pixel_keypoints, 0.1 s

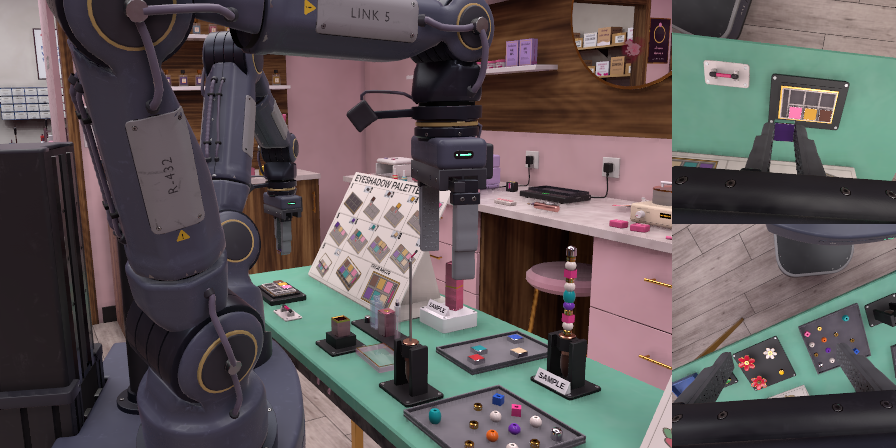R 114 30 658, 2 98 19, -12 -19 97, 110. L -120 51 1435, 3 98 19, -46 -15 87, 21. Base. Camera 451, -2 -98 -19

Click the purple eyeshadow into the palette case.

R608369500 L435459525435532523440536528
